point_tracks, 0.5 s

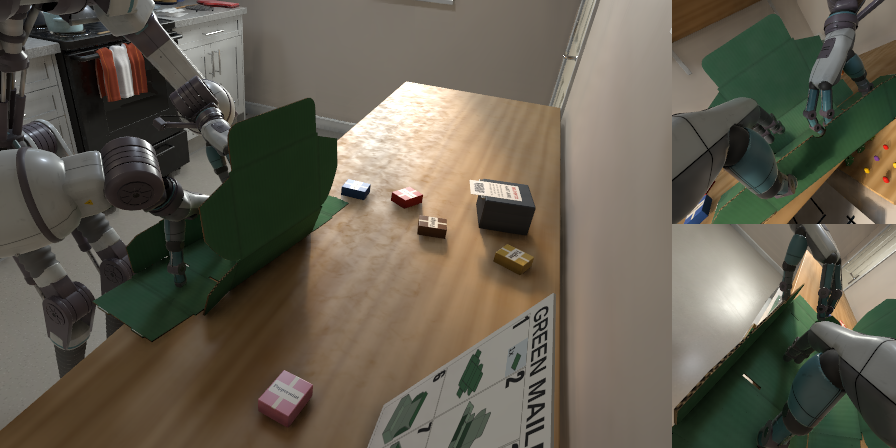R -244 64 904, 10 88 47, 46 -46 76, 114, tips 25 -10 151, 29 119 156, 6 130 155. L -210 -68 1041, 24 95 21, -65 0 76, 77, tips 20 -29 154, 33 -127 155, 3 -125 159. Base. Camera 1416, 7 -85 -52
0: (190.6, 200.0, 0.848)
1: (181.1, 276.4, 0.853)
2: (228.1, 239.8, 0.955)
3: (0.025, -0.010, 0.151)
4: (0.029, 0.119, 0.156)
5: (0.006, 0.130, 0.155)
10: (222.5, 137.5, 1.016)
11: (227.9, 192.8, 1.078)
12: (250.3, 190.6, 1.005)
13: (0.020, -0.029, 0.154)
14: (0.033, -0.127, 0.155)
15: (0.003, -0.125, 0.159)
base: (0.000, 0.000, 0.000)

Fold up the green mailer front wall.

0: (190.8, 204.1, 0.851)
1: (182.0, 279.8, 0.857)
2: (227.1, 243.8, 0.958)
3: (0.023, -0.009, 0.151)
4: (0.032, 0.116, 0.157)
10: (223.2, 138.8, 1.016)
11: (230.5, 193.8, 1.072)
12: (249.0, 192.0, 1.011)
13: (0.015, -0.034, 0.153)
14: (0.033, -0.128, 0.154)
